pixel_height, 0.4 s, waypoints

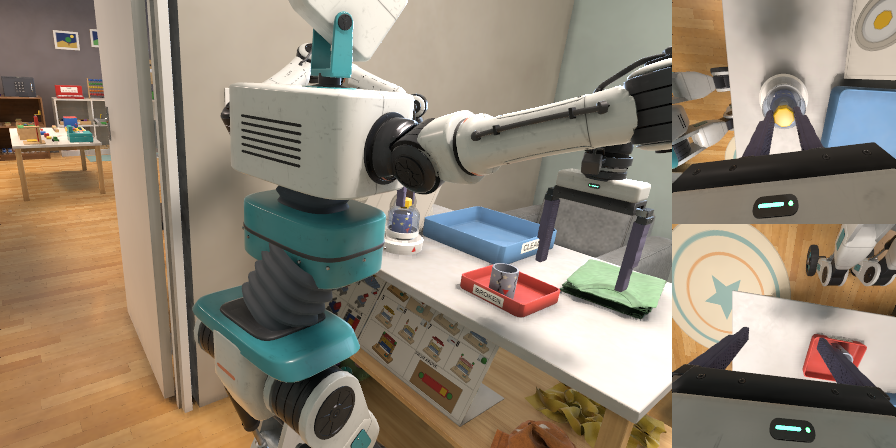R 448 297 711, 0 100 0, -59 0 80, 128. L 213 319 1191, 0 100 0, 66 0 75, 36. Base. Camera 460, 2 32 95, 100 -5 0

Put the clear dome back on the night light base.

R579267163500500500500 L404200139500501501464 B500500500
